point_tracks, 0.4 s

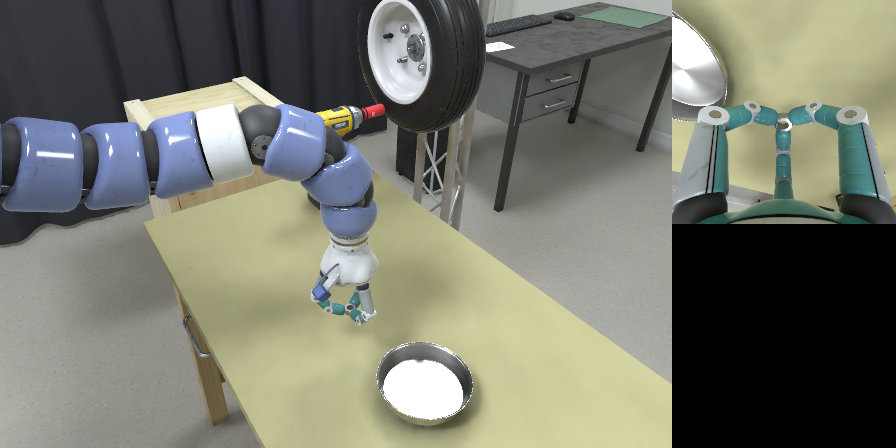R 24 150 888, 2 82 57, -52 -48 71, 15, tips 0 -16 132, 14 7 133, -14 7 132. Camera 716, -2 -82 -57
0: (348.4, 255.7, 0.819)
1: (354.6, 317.5, 0.875)
2: (343.4, 305.1, 0.900)
3: (0.000, -0.016, 0.132)
4: (0.014, 0.007, 0.133)
5: (-0.014, 0.007, 0.132)

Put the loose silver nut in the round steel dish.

0: (385.5, 277.9, 0.775)
1: (386.9, 338.4, 0.836)
2: (379.5, 330.5, 0.851)
3: (0.000, -0.014, 0.131)
4: (0.010, 0.004, 0.131)
5: (-0.010, 0.005, 0.130)
